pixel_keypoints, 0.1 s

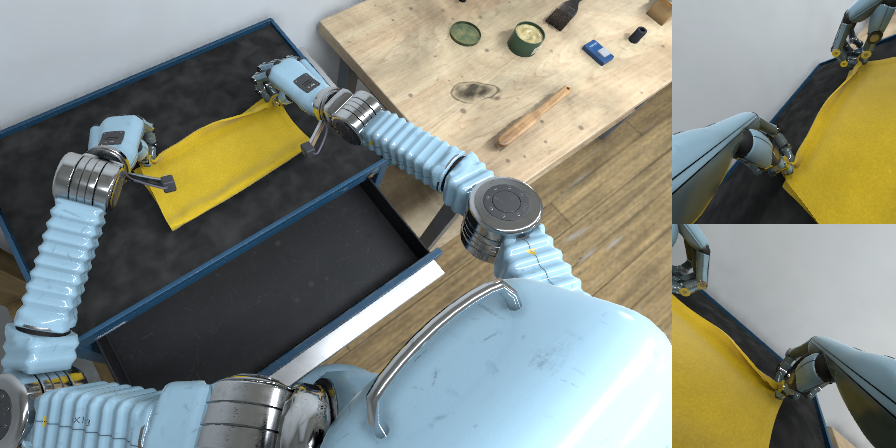R -130 -261 880, -30 17 94, -63 -77 -6, 0, tips 15 80 126, 25 94 127, 6 96 127, -11 91 122, -28 94 106. L -355 -127 801, -9 41 91, 17 91 -39, 0, tips 16 -80 126, 24 -93 127, 5 -92 128, -11 -91 122, -27 -94 106. Camera 1709, 9 -40 -91

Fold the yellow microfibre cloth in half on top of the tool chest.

R447264497441318499429296496t501491501i500518500m500517500r500518500l499518501 L287331498310405494310380503t500510501i501481500m501481500r500482501l498480501
